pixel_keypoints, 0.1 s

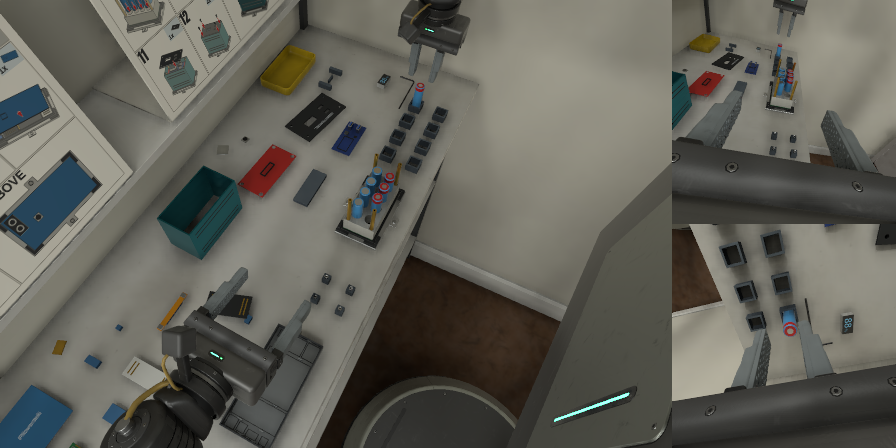R 167 -292 894, -2 51 86, -89 -39 21, 30. L -81 89 583, 46 -63 62, 88 42 -23, 82. Base. Camera 1585, 2 -51 -86

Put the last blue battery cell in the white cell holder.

R600192529600280526574265527 L374724500 B500500500
